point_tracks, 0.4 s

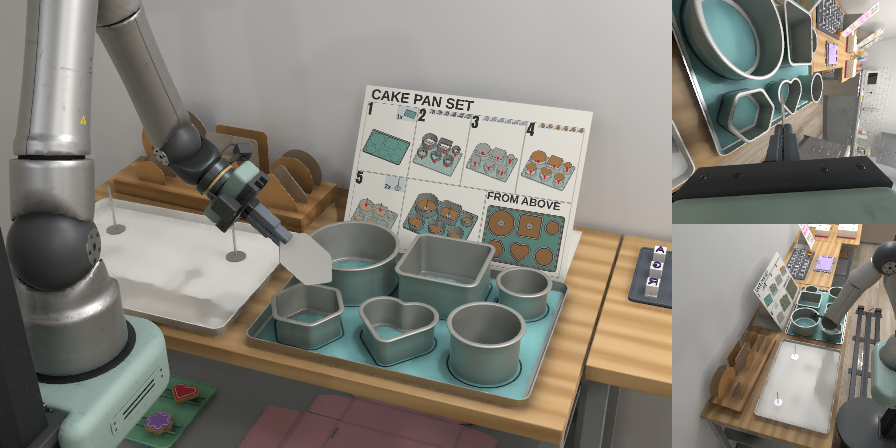R -85 21 1459, 75 67 1, 53 -58 -62, 1. Base. Camera 1736, -3 -87 -49
0: (224.1, 185.6, 1.458)
1: (277.7, 240.1, 1.465)
2: (284.1, 232.5, 1.453)
base: (0.000, 0.000, 0.000)

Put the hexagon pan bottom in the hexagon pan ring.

0: (225.7, 205.5, 1.469)
1: (279.9, 258.4, 1.476)
2: (286.1, 251.1, 1.464)
